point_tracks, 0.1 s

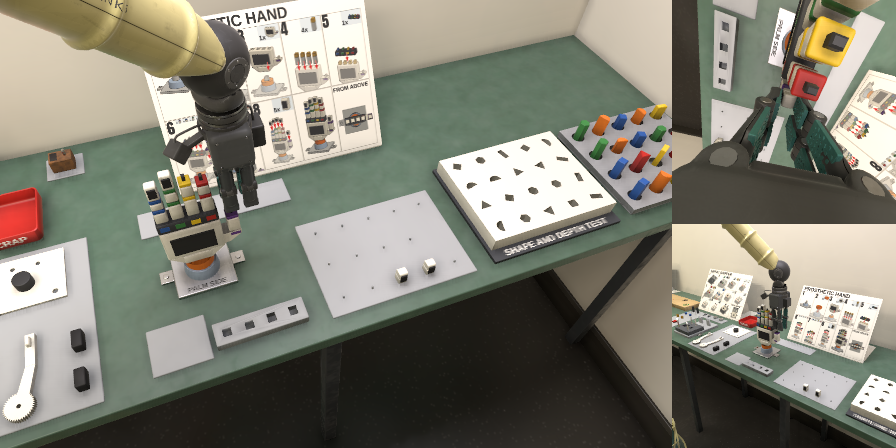R -148 -48 786, -2 62 79, -36 -74 57, 18. Base. Camera 751, 2 -62 -78
0: (225.3, 130.9, 0.692)
1: (240.2, 200.1, 0.775)
2: (233.8, 182.4, 0.797)
base: (0.000, 0.000, 0.000)

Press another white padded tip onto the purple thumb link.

0: (226.1, 133.3, 0.695)
1: (240.1, 200.0, 0.781)
2: (235.0, 186.0, 0.798)
